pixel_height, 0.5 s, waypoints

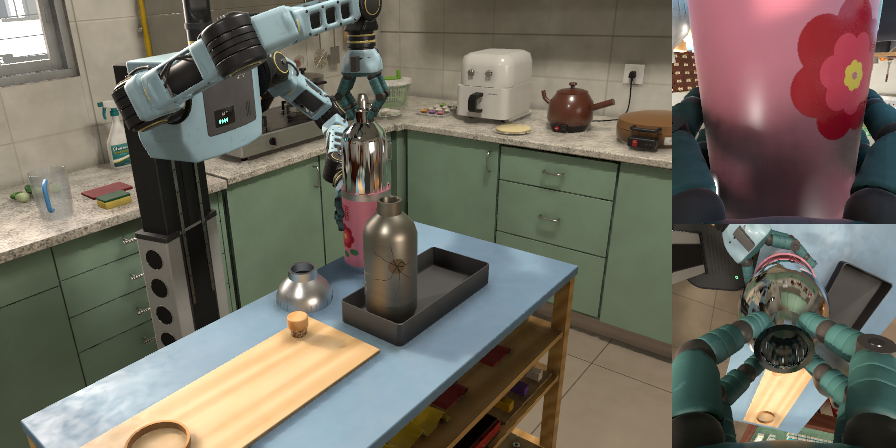R 46 263 1278, 0 100 0, 93 0 -36, 21, tips 19 -18 130, 19 19 130, -19 21 131, -19 -20 131. L 45 505 1281, 30 26 -92, 95 0 31, 106, tips 19 61 131, 19 -62 131, -19 -64 130, -19 63 131. Base. Camera 627, -2 38 93, 100 5 0

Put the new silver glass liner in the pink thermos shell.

R364154268500500500485t499519492i502468482m502466482r502532484 L366215123500500501485t500467503i501539503m501547503r501464503
